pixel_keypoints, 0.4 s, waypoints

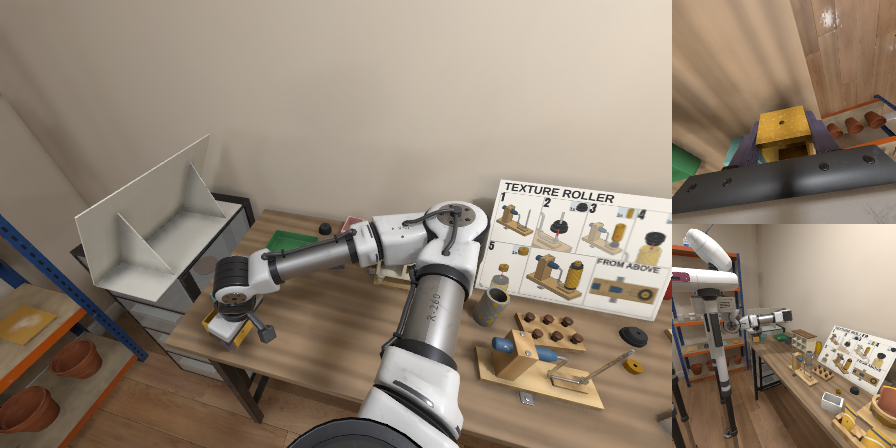R -221 242 601, -23 67 71, -40 60 -69, 56. Base. Camera 620, 0 -76 -65

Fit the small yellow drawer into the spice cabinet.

R407552257419587298396630292 B500500500
